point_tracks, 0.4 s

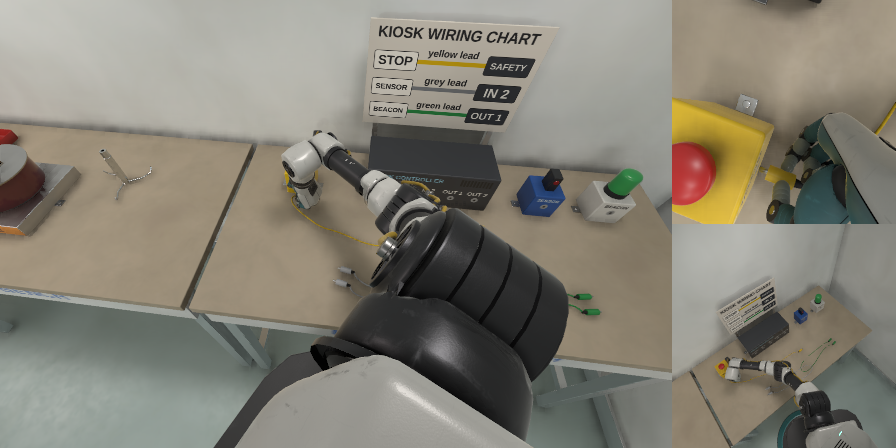R -118 -96 929, -59 3 80, 70 51 50, 2, tips 18 34 107, 18 57 109, 6 45 63, -10 43 56, -22 42 51. Base. Head -57 53. Camera 727, 0 -60 -80
0: (317.4, 185.5, 0.833)
1: (292.7, 188.7, 0.924)
2: (298.2, 192.8, 0.935)
3: (0.018, 0.034, 0.107)
4: (0.018, 0.057, 0.109)
5: (0.006, 0.045, 0.063)
6: (-0.010, 0.043, 0.056)
7: (-0.022, 0.042, 0.051)
base: (0.000, 0.000, 0.000)
head: (-0.988, 0.925)

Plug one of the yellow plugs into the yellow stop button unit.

0: (317.0, 180.8, 0.836)
1: (293.4, 184.8, 0.930)
2: (298.3, 189.0, 0.939)
3: (0.021, 0.056, 0.092)
4: (0.023, 0.035, 0.092)
7: (-0.021, 0.041, 0.052)
